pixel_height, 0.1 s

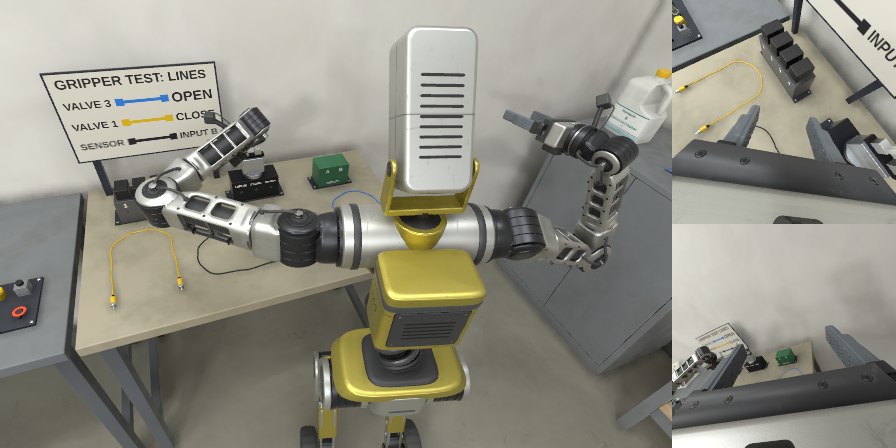R 462 409 837, -55 7 83, 82 24 53, 110. L -293 645 892, -63 76 14, 35 12 93, 66. Base. Camera 860, 5 68 73, 100 -7 0

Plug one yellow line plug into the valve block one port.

R523115451 L199177192500466492498 B500500500
